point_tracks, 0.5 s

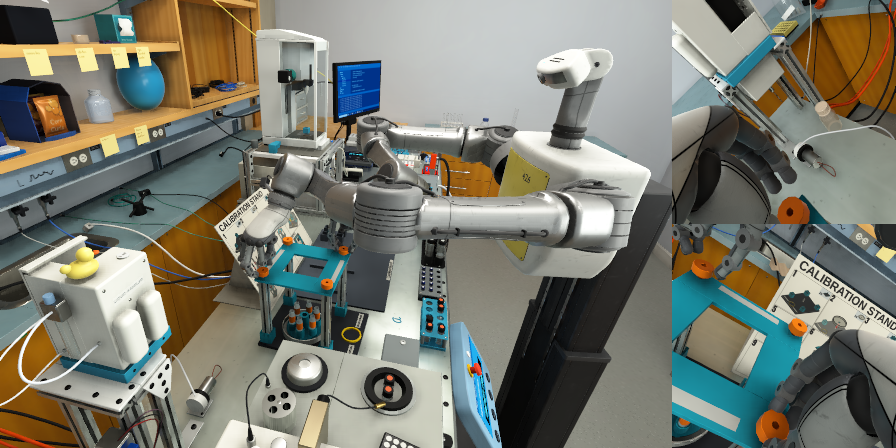R 23 61 956, -6 90 43, -93 -21 31, 17, tips 16 33 134, 25 69 135, 7 65 134, -11 47 60. L -179 98 852, -3 89 46, 54 -37 76, 37, tips 14 -24 134, 25 -78 136, 7 -78 135, -11 -43 72. Base. Camera 731, 3 -89 -46
0: (346.8, 204.4, 0.904)
1: (350.1, 247.6, 0.950)
2: (337.0, 244.4, 0.961)
3: (0.016, 0.033, 0.134)
4: (0.025, 0.069, 0.135)
5: (0.007, 0.065, 0.134)
6: (-0.011, 0.047, 0.060)
10: (256.0, 219.0, 0.797)
11: (267.7, 258.9, 0.873)
12: (250.8, 269.9, 0.830)
13: (0.014, -0.024, 0.134)
14: (0.025, -0.078, 0.136)
15: (0.007, -0.078, 0.135)
16: (-0.011, -0.043, 0.072)
base: (0.000, 0.000, 0.000)

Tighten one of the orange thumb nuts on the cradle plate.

0: (347.3, 204.5, 0.903)
1: (350.3, 247.8, 0.949)
2: (337.6, 244.4, 0.961)
3: (0.016, 0.032, 0.134)
4: (0.025, 0.070, 0.135)
5: (0.007, 0.066, 0.134)
10: (256.8, 220.9, 0.799)
11: (267.1, 261.3, 0.872)
12: (253.0, 270.5, 0.836)
13: (0.015, -0.028, 0.135)
14: (0.025, -0.071, 0.136)
15: (0.007, -0.073, 0.135)
